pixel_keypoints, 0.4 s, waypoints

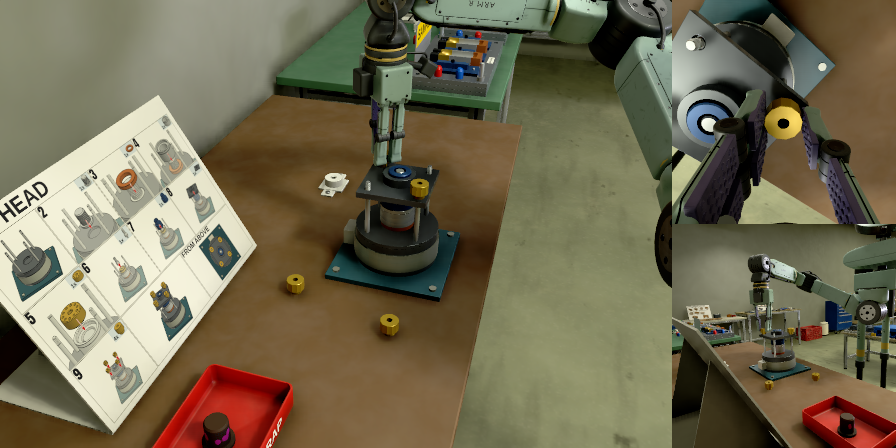R 76 -124 1028, 1 84 55, -36 -51 78, 26. Base. Camera 643, -1 -84 -55

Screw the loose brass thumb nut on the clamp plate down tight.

R547279498558393499533377497 B500500500
